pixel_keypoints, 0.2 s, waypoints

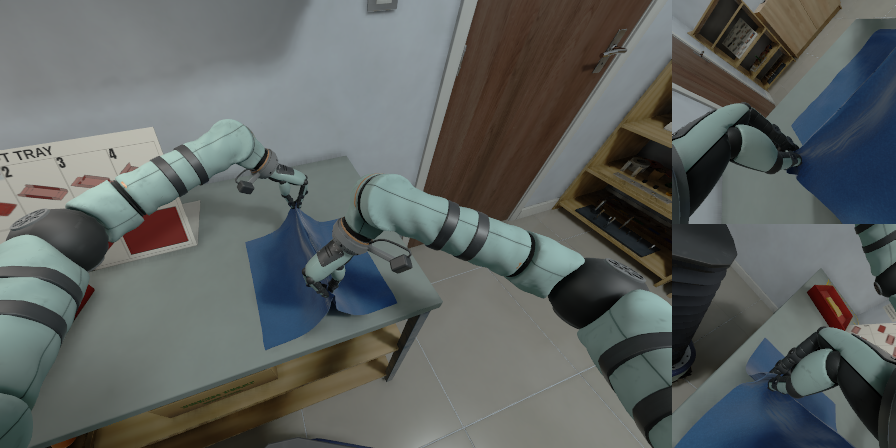R -18 121 464, 2 69 73, -95 25 -20, 0, tips 11 31 105, 17 40 105, 2 39 106. L -94 -50 627, 2 68 73, -95 25 -20, 0, tips 13 -30 105, 18 -41 105, 3 -38 105. Base. Head 8 36. Camera 1314, -2 -68 -73

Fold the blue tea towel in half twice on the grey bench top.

R486521454495584463485589462t503521491i499488494m502493496 L454389470456457473468454475t502478492i498513494m501505497
